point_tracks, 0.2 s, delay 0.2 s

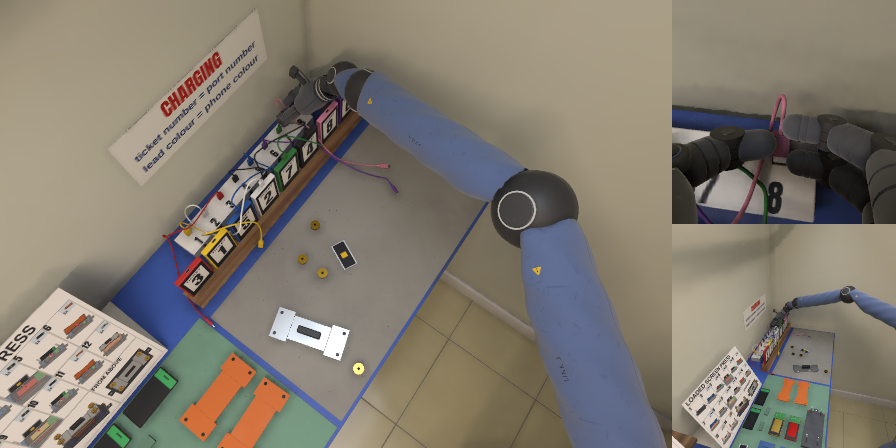R -131 -315 1192, -57 3 82, 52 -77 38, 6, tips 0 -18 160, 15 8 161, -15 13 160. Base. Camera 1880, 1 -35 -94
0: (309.9, 95.5, 1.093)
1: (284.3, 110.3, 1.187)
2: (289.6, 104.0, 1.196)
3: (0.000, -0.018, 0.160)
4: (0.015, 0.008, 0.161)
5: (-0.015, 0.013, 0.160)
base: (0.000, 0.000, 0.000)

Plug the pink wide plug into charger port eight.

0: (312.2, 93.3, 1.092)
1: (286.6, 110.2, 1.186)
2: (290.6, 105.5, 1.194)
3: (0.000, -0.013, 0.157)
4: (0.015, 0.003, 0.159)
5: (-0.015, 0.010, 0.159)
